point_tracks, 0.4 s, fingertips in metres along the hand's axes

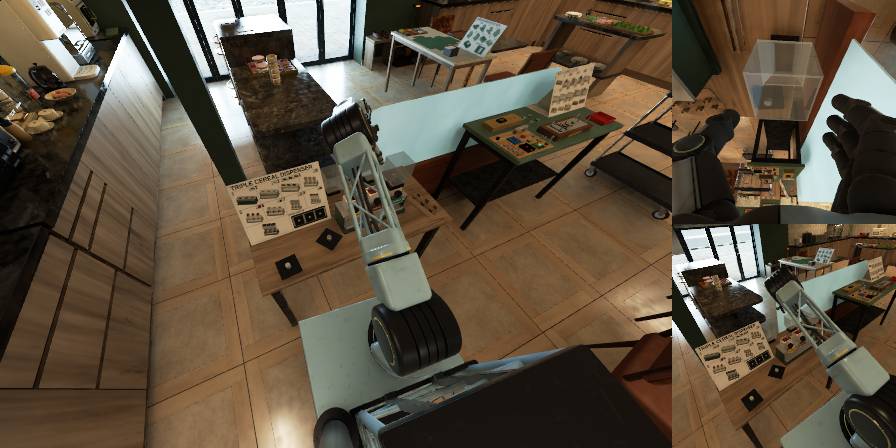R 206 -385 1218, 39 40 83, -40 -74 55, 121, tips 0 -74 176, 30 71 179, 0 71 178, -30 71 178. Base. Camera 938, 0 -60 -80
0: (366.9, 136.2, 1.119)
1: (379.4, 159.7, 1.180)
2: (366.7, 145.1, 1.257)
3 thumb: (0.000, -0.074, 0.176)
4 index: (0.030, 0.071, 0.179)
5 middle: (0.000, 0.071, 0.178)
6 ring: (-0.030, 0.071, 0.178)
base: (0.000, 0.000, 0.000)

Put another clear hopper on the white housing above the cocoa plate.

0: (366.4, 137.9, 1.125)
1: (378.9, 161.3, 1.186)
2: (366.1, 146.5, 1.263)
4 index: (0.030, 0.071, 0.178)
6 ring: (-0.030, 0.072, 0.178)
